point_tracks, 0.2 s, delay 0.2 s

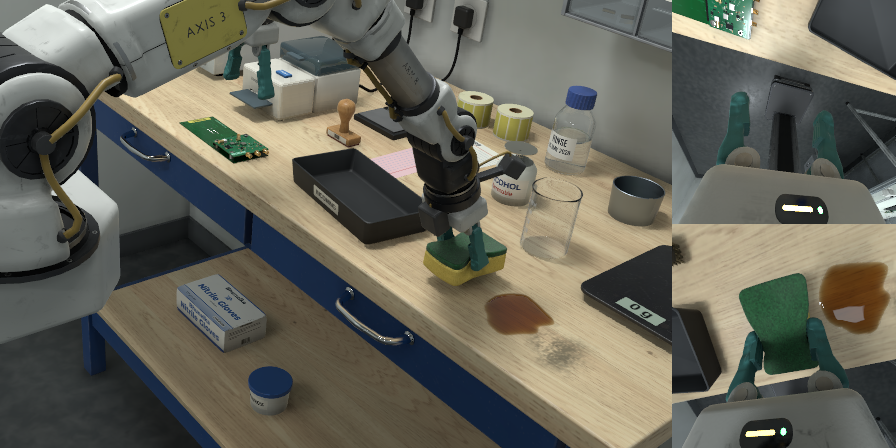R 164 31 1135, 22 72 66, 59 44 -68, 47. L -126 -205 1255, -9 87 49, 63 43 -64, 72. Camera 617, 10 -87 -49
0: (448.9, 177.1, 1.055)
1: (443.5, 235.1, 1.157)
2: (479.1, 258.9, 1.112)
10: (251.5, -2.8, 1.196)
11: (266.3, 90.8, 1.225)
12: (229.8, 70.0, 1.284)

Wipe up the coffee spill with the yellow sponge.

0: (455.2, 183.7, 1.046)
1: (450.3, 242.2, 1.147)
2: (485.0, 266.5, 1.101)
10: (251.7, -2.7, 1.196)
11: (266.6, 90.9, 1.225)
12: (230.1, 70.1, 1.284)
